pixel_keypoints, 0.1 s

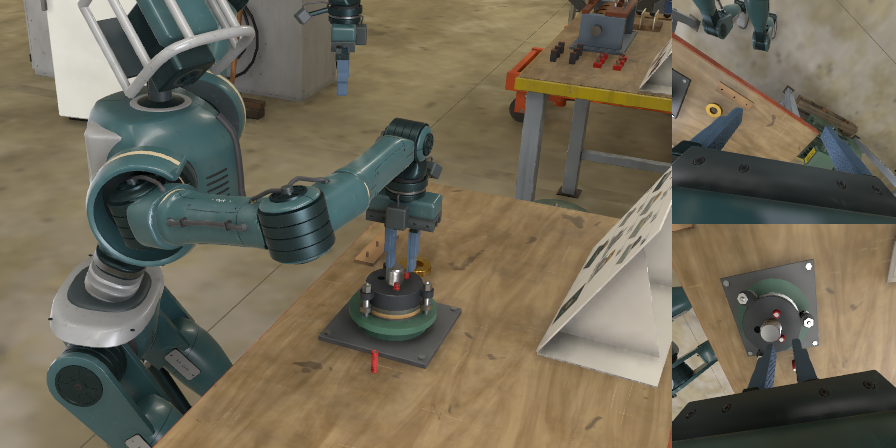R 105 60 1438, -2 90 44, 93 18 -33, 24. L 14 -291 1801, -2 90 44, 4 -44 90, 110. Base. Camera 822, 2 -90 -44

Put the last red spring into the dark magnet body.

R557486475540588470567589481 L507197500
